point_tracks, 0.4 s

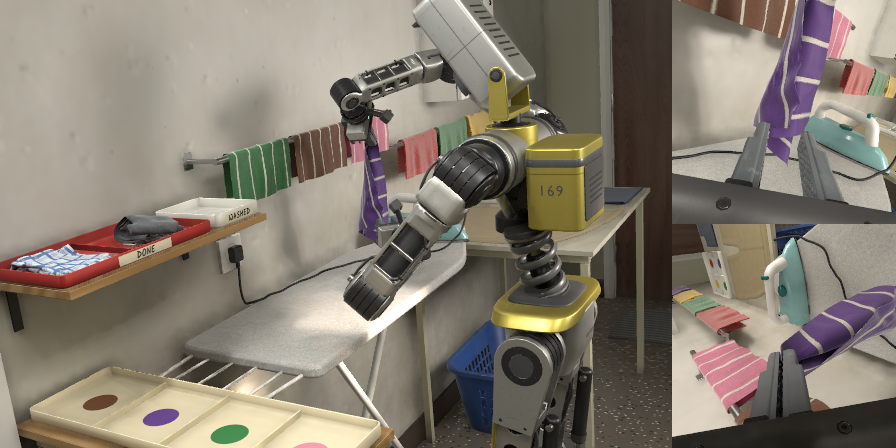R 93 -218 1977, 33 42 84, -15 91 -40, 2. L 129 -3 1938, -27 -27 92, 96 -15 23, 28. Base. Camera 1513, -10 -97 -24
0: (356.5, 113.8, 1.876)
1: (371.4, 135.3, 1.981)
2: (370.3, 142.5, 1.972)
10: (402.2, 235.1, 1.827)
11: (394.6, 220.3, 1.944)
12: (376.7, 223.1, 1.933)
base: (0.000, 0.000, 0.000)

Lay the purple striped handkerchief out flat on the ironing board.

0: (356.6, 113.8, 1.876)
1: (371.4, 135.6, 1.981)
2: (370.4, 142.3, 1.973)
10: (398.6, 231.6, 1.856)
11: (390.5, 217.3, 1.972)
12: (374.5, 220.0, 1.962)
